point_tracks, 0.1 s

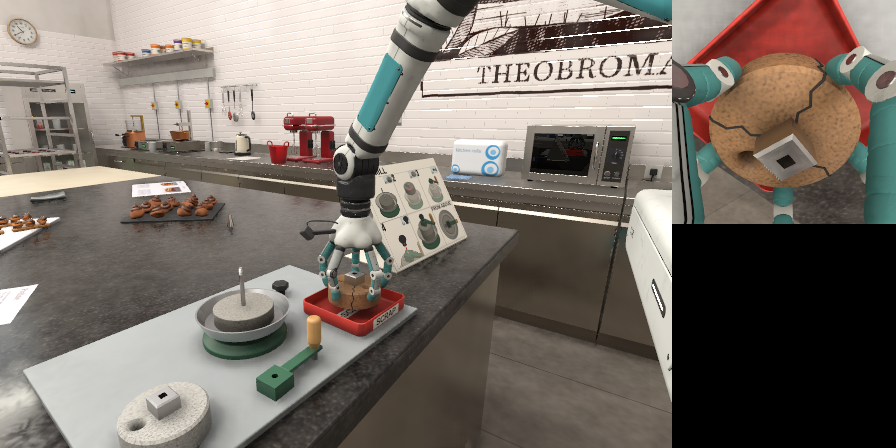R 39 124 806, 1 96 27, 65 -21 73, 103, tips 0 -60 147, 56 -19 148, 36 48 147, -36 47 147, -55 -18 147. Camera 411, -1 -96 -27
0: (354.3, 227.3, 0.774)
1: (334.6, 292.7, 0.761)
2: (371.0, 273.7, 0.851)
3: (0.000, -0.060, 0.147)
4: (0.056, -0.019, 0.148)
5: (0.036, 0.048, 0.147)
6: (-0.036, 0.047, 0.147)
7: (-0.055, -0.018, 0.147)

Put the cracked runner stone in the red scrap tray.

0: (354.4, 230.2, 0.775)
1: (337.2, 294.2, 0.767)
2: (369.1, 277.3, 0.847)
3: (0.000, -0.048, 0.146)
4: (0.041, -0.017, 0.146)
5: (0.025, 0.036, 0.146)
6: (-0.025, 0.037, 0.146)
7: (-0.042, -0.014, 0.145)
